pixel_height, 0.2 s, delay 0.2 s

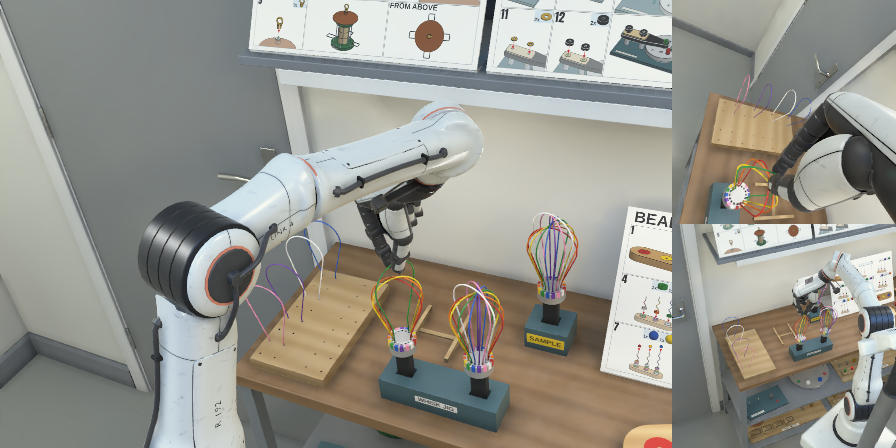R -21 814 1037, 2 100 -3, -59 4 81, 0, tips 22 56 177, 24 76 179, 9 62 98, -14 58 86, -31 57 78. Base. Camera 1098, -8 57 81, 99 14 0

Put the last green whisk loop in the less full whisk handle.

R392261277t501504499i501496499m500500500r500500500l501500500 B500500500
